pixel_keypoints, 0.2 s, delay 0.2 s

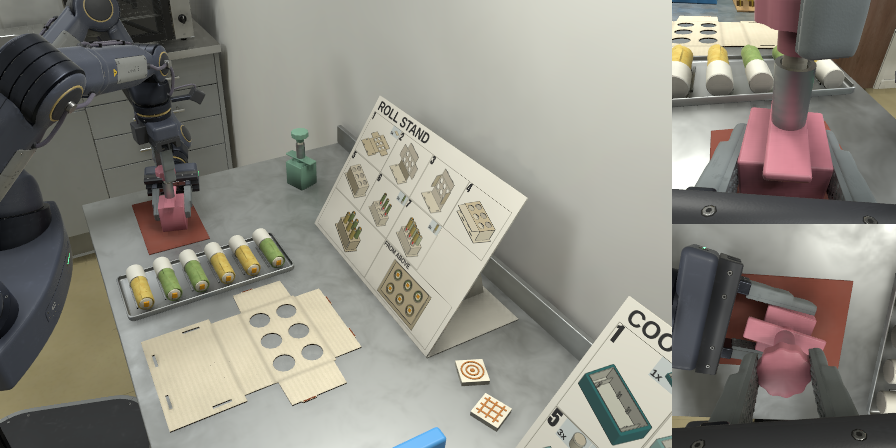R -342 -107 1183, 0 81 59, 56 48 -67, 37. L -341 -25 1227, 18 76 -62, -98 11 -15, 51. Base. Camera 1610, -1 -82 -58

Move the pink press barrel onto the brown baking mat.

R318339500336412500323429499 L337420500321483501352478499 B500500500
